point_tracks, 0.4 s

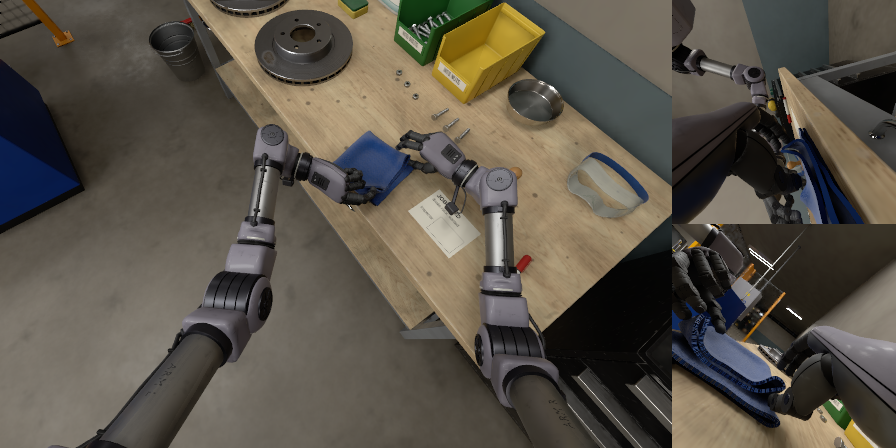R 178 -176 751, -49 -23 84, -53 -69 -50, 36, tips 15 21 124, 23 73 126, 5 72 125, -11 40 66, -27 38 59. L 67 -98 718, 85 -20 49, -43 -79 43, 45, tips 15 -16 125, 23 -77 126, 5 -77 125, -11 -40 66, -27 -38 59. Base. Camera 679, 0 -36 -93
0: (443.7, 154.7, 0.650)
1: (410.2, 161.8, 0.764)
2: (401.0, 143.9, 0.737)
3: (0.015, 0.021, 0.124)
4: (0.023, 0.073, 0.126)
5: (0.005, 0.072, 0.125)
6: (-0.011, 0.040, 0.066)
7: (-0.027, 0.038, 0.059)
10: (319.1, 189.5, 0.659)
11: (356.4, 172.6, 0.732)
12: (369.2, 192.4, 0.704)
13: (0.015, -0.016, 0.125)
14: (0.023, -0.077, 0.126)
15: (0.005, -0.077, 0.125)
16: (-0.011, -0.040, 0.066)
17: (-0.027, -0.038, 0.059)
base: (0.000, 0.000, 0.000)

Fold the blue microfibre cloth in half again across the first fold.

0: (445.4, 153.9, 0.645)
1: (412.5, 163.3, 0.761)
2: (402.4, 145.4, 0.735)
4: (0.022, 0.073, 0.126)
5: (0.005, 0.073, 0.125)
10: (317.2, 189.6, 0.657)
11: (354.8, 172.5, 0.730)
12: (367.7, 192.5, 0.701)
13: (0.015, -0.016, 0.124)
14: (0.023, -0.078, 0.126)
